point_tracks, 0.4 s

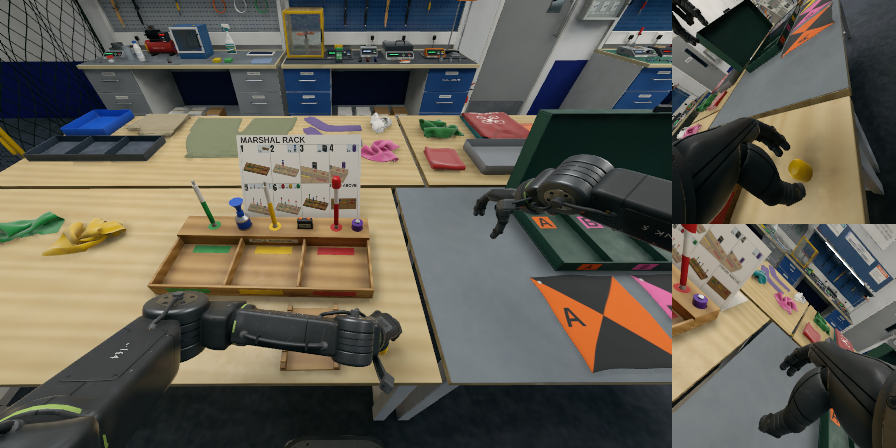R 346 -3 565, 0 71 71, -1 -71 71, 60, tips 12 3 104, 20 76 105, 5 75 105, -9 34 55, -18 32 50. L 109 275 566, 0 71 71, -76 46 -46, 44, tips 13 -11 104, 20 -68 106, 5 -68 105, -8 -34 56, -18 -33 50. Base. Head 0 45. Camera 639, 0 -71 -71
0: (512.5, 177.9, 0.480)
1: (493.9, 234.4, 0.537)
2: (478.3, 209.8, 0.594)
3: (0.012, 0.003, 0.104)
4: (0.020, 0.076, 0.105)
5: (0.005, 0.075, 0.105)
6: (-0.009, 0.034, 0.055)
7: (-0.018, 0.032, 0.050)
10: (390.7, 320.1, 0.481)
11: (372.7, 352.2, 0.551)
12: (391.3, 333.2, 0.581)
13: (0.013, -0.011, 0.104)
14: (0.020, -0.068, 0.106)
15: (0.005, -0.068, 0.105)
16: (-0.008, -0.034, 0.056)
17: (-0.018, -0.033, 0.050)
base: (0.000, 0.000, 0.000)
head: (-0.001, 0.786)

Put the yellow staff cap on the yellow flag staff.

0: (512.4, 177.8, 0.480)
1: (493.9, 234.5, 0.537)
2: (478.2, 209.8, 0.594)
3: (0.013, 0.003, 0.104)
5: (0.005, 0.076, 0.105)
10: (389.7, 319.8, 0.482)
11: (371.8, 352.0, 0.552)
12: (390.5, 332.8, 0.582)
17: (-0.018, -0.033, 0.049)
